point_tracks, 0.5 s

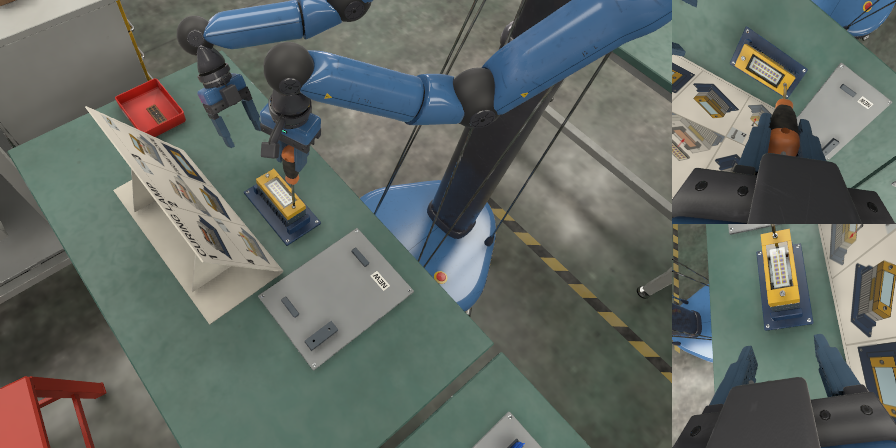R -210 -205 1095, 33 79 53, -76 55 -34, 68. L -84 -125 914, -6 47 88, 87 46 -19, 31. Base. Camera 1824, 5 -48 -88
0: (218.2, 82.7, 1.032)
1: (258.1, 123.2, 1.110)
2: (226.0, 141.9, 1.080)
10: (289.4, 114.5, 0.809)
11: (302.2, 163.0, 0.910)
12: (279.3, 151.3, 0.919)
base: (0.000, 0.000, 0.000)

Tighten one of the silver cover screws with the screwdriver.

0: (218.4, 82.7, 1.032)
1: (258.2, 123.2, 1.110)
2: (226.1, 141.8, 1.080)
10: (289.7, 114.0, 0.809)
11: (296.2, 156.2, 0.915)
12: (285.6, 158.0, 0.912)
